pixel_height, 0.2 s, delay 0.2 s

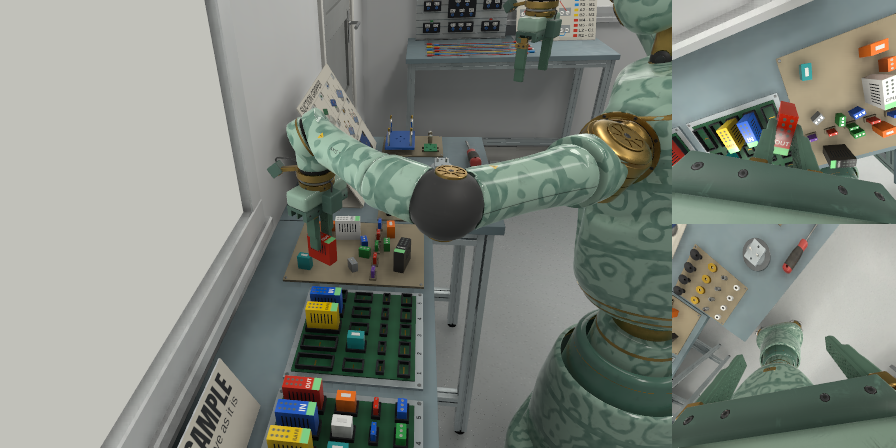R 440 317 1145, 0 100 0, 71 0 71, 110. L -56 506 757, -1 100 1, 65 0 76, 21. Base. Camera 621, -3 53 85, 100 6 0

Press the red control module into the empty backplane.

R530069304500500500500 L328268071499443499479 B500500500
